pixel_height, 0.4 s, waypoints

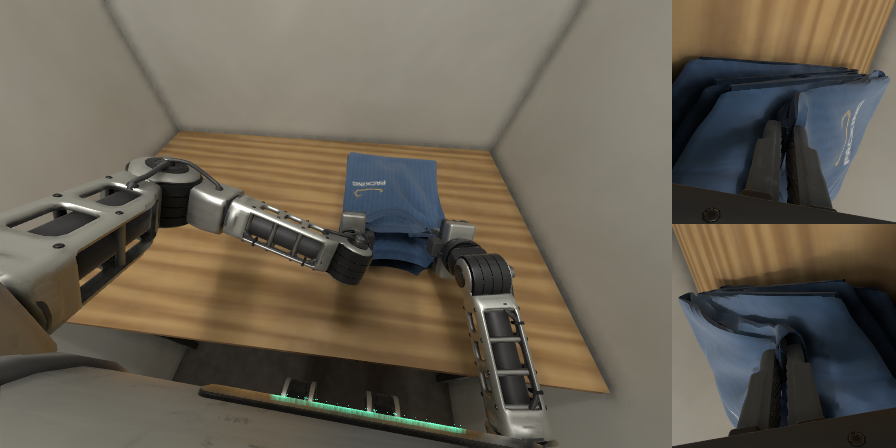R 242 449 317, 9 61 79, -7 79 -60, 7. L 42 450 342, 10 60 79, 8 -80 60, 7. Base. Head 8 52. Camera 529, 0 79 61, 100 0 0

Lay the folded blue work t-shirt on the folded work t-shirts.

R436236079499500500499 L352228079499500500498 B500500500 E500500
